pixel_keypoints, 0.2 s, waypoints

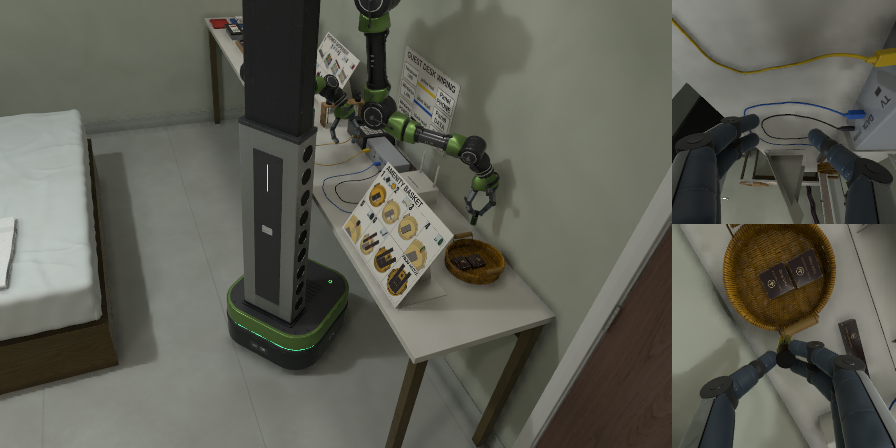R 493 -44 1827, -11 85 51, -99 -7 -8, 11, tips 0 -15 146, 12 13 146, -12 13 146. L 38 -355 2209, 2 100 8, 99 -3 15, 52, tips 0 35 145, 12 -35 146, -12 -34 146. Base. Camera 1208, 8 -78 -62

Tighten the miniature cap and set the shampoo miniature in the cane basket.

R661457476654502480649500483t500508497i500491496m500494498 L508331500517373500499374500t500500500i500500500m500499500 B500500501
